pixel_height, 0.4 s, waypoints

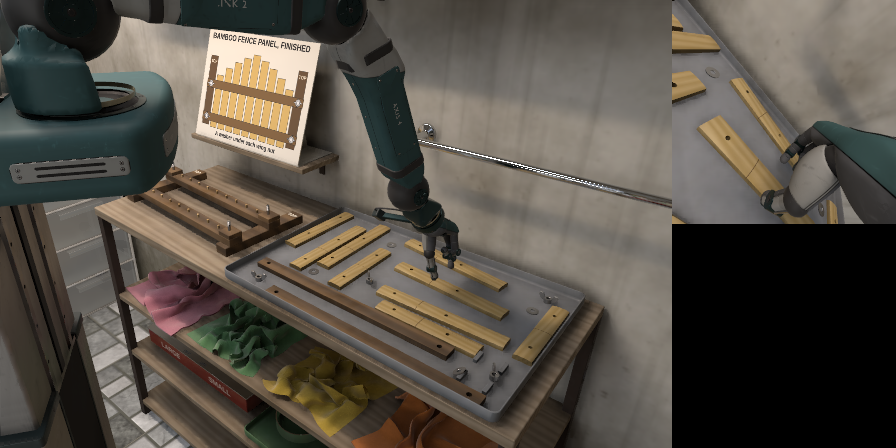R 226 595 952, 12 98 -13, 70 0 72, 29, tips 15 17 124, 15 76 125, 6 44 74. Base. Camera 650, 0 46 89, 100 0 0

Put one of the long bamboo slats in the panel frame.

R440283014500500500501t500500500i500501500m500500500 B500500500
